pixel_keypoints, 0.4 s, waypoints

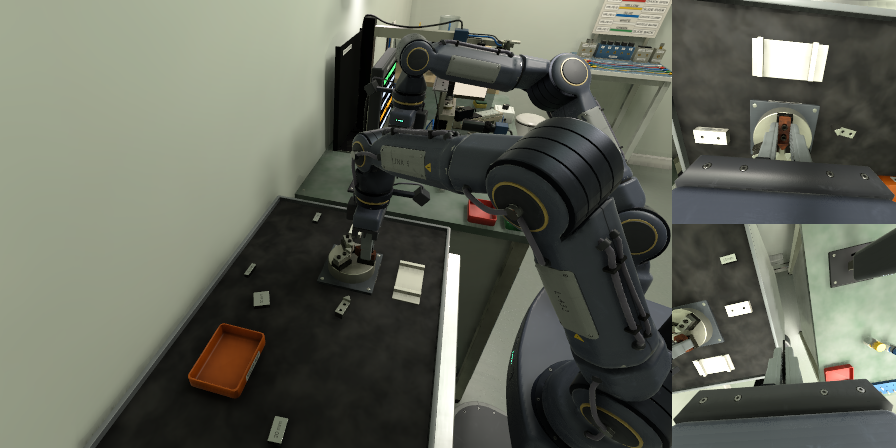R 151 -161 886, -3 80 60, 39 -55 74, 4. L 64 53 769, -3 80 60, -28 57 -77, 16. Base. Camera 1530, 3 -80 -60

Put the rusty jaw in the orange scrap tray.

R570322500561399503564395497 L535462496529540505531531489 B500500500
